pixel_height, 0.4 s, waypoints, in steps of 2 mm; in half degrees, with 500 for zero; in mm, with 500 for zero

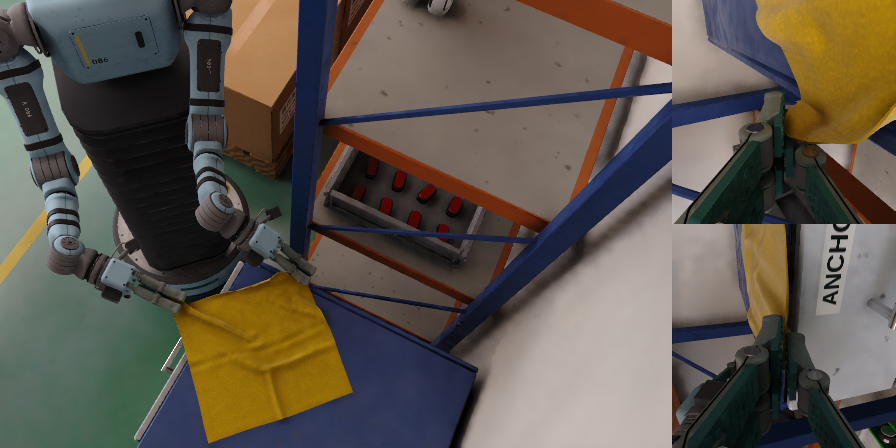R -229 1240 367, 91 28 -31, -26 96 10, 2. L 37 1230 432, 80 47 -37, -43 88 20, 0. Camera 2367, 8 91 41, 100 -8 0

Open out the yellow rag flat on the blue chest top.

R174301563500500500498 L298278580503499506501
